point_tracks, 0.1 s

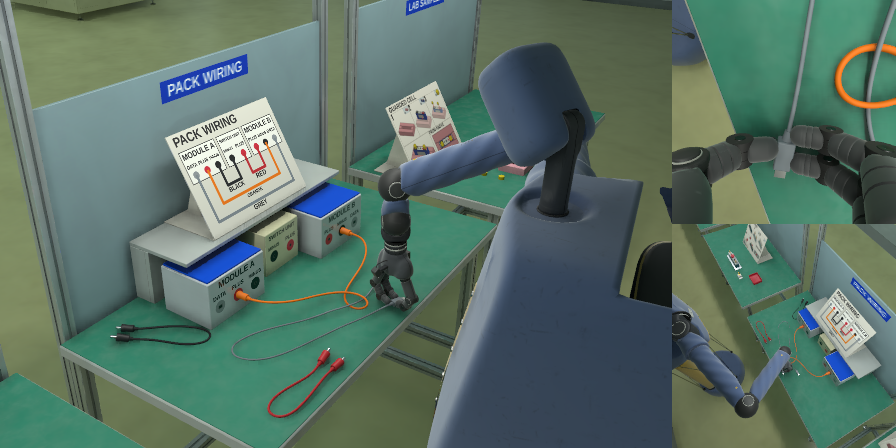R 163 222 1962, 3 87 49, -63 -36 68, 10, tips 0 -17 158, 15 15 159, -15 17 159. Base. Camera 1124, 1 -88 -47
0: (394.5, 266.7, 1.903)
1: (397.9, 305.7, 1.952)
2: (390.4, 300.9, 1.972)
3: (0.000, -0.017, 0.158)
4: (0.015, 0.015, 0.159)
5: (-0.015, 0.017, 0.159)
base: (0.000, 0.000, 0.000)

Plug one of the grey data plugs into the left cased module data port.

0: (394.8, 258.3, 1.891)
1: (397.0, 297.0, 1.943)
2: (391.9, 293.8, 1.957)
3: (0.000, -0.002, 0.149)
4: (0.015, 0.005, 0.154)
5: (-0.015, 0.004, 0.153)
